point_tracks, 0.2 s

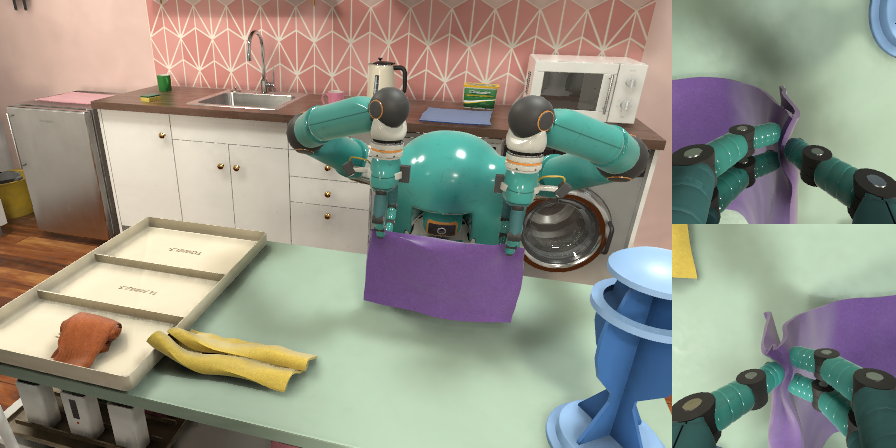R 90 11 960, -2 93 37, 28 -35 89, 1, tips 0 -8 143, 12 11 146, -12 9 146. L 319 41 901, -2 93 38, -28 36 -89, 1, tips 0 8 143, 12 -10 145, -12 -9 145. Base. Camera 1408, 1 -91 -41
0: (384.5, 169.2, 0.915)
1: (379.8, 230.7, 0.950)
2: (381.9, 226.8, 0.969)
3: (0.000, -0.008, 0.143)
4: (0.012, 0.011, 0.146)
5: (-0.012, 0.009, 0.146)
10: (519.1, 182.7, 0.856)
11: (509.1, 247.7, 0.892)
12: (508.7, 243.1, 0.910)
13: (0.000, 0.008, 0.143)
14: (0.012, -0.010, 0.145)
15: (-0.012, -0.009, 0.145)
base: (0.000, 0.000, 0.000)

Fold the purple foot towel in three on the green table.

0: (385.2, 169.6, 0.922)
1: (380.6, 230.5, 0.958)
2: (382.6, 226.8, 0.976)
3: (0.000, 0.011, 0.133)
4: (0.012, -0.008, 0.138)
5: (-0.012, -0.007, 0.138)
10: (518.9, 182.3, 0.863)
11: (509.0, 246.6, 0.899)
12: (508.6, 242.4, 0.917)
13: (0.000, -0.010, 0.132)
14: (0.012, 0.007, 0.137)
15: (-0.012, 0.006, 0.137)
